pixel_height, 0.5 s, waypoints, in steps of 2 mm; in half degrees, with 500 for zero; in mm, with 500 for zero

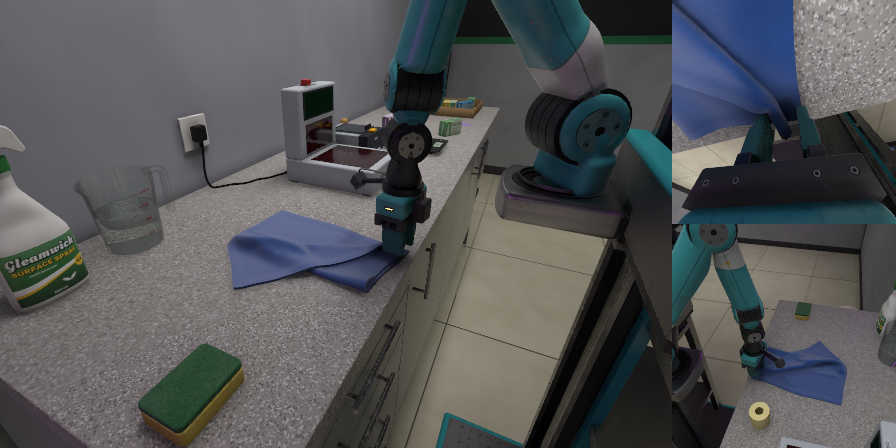R 111 332 550, 1 100 0, 58 -1 82, 32. Camera 1275, 0 47 88, 100 1 0

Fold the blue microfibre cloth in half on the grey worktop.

R398235477500500496500
